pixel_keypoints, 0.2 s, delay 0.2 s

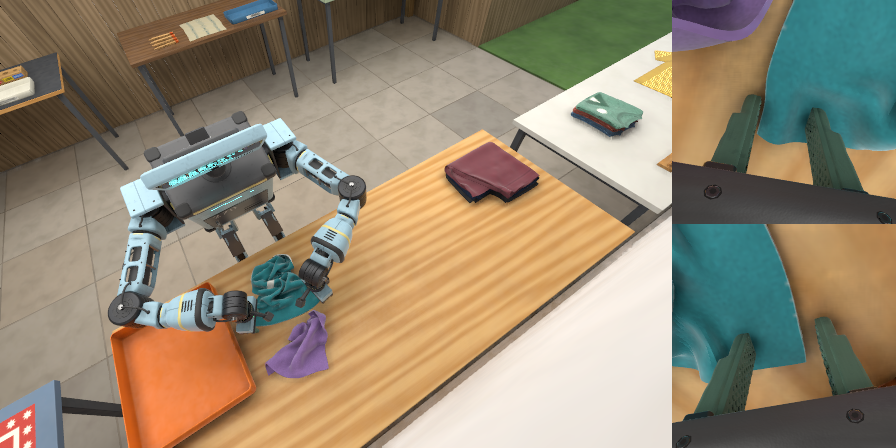R -281 346 1080, 8 51 86, 4 86 -52, 47. L -61 260 1117, 4 53 85, -68 -61 41, 35. Base. Camera 1874, -8 -56 -82

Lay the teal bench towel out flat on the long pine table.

R409629504421634498419652510 L478586504478598501485610505
